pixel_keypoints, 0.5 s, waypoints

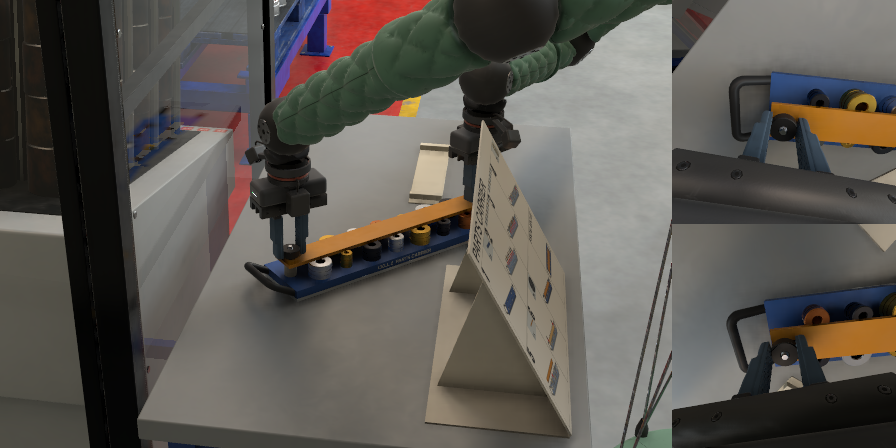R 246 -57 1950, -1 88 47, -76 30 -57, 28. L -73 37 1768, 0 88 47, 89 -21 40, 28. Base. Camera 939, 1 -88 -47

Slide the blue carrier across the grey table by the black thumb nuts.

R704320544704408541692415544 L529393546536488543518494546 B500500500
